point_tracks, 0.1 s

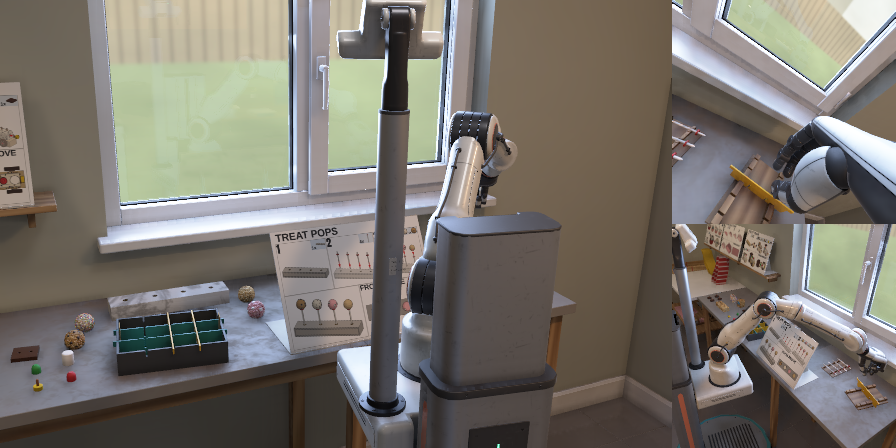R 387 -9 2184, -5 92 39, -18 -39 90, 14, tips 21 49 177, 34 84 178, 9 84 178, -14 57 94, -30 55 84. Base. Camera 832, 2 -95 -30
0: (467.0, 182.7, 2.137)
1: (464.3, 222.1, 2.168)
2: (460.5, 217.8, 2.199)
3: (0.021, 0.049, 0.177)
4: (0.034, 0.084, 0.178)
5: (0.009, 0.084, 0.178)
6: (-0.014, 0.057, 0.094)
7: (-0.030, 0.055, 0.084)
base: (0.000, 0.000, 0.000)

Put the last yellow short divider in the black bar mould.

0: (468.3, 196.3, 2.165)
1: (466.0, 234.8, 2.199)
2: (462.9, 230.3, 2.229)
3: (0.021, 0.050, 0.177)
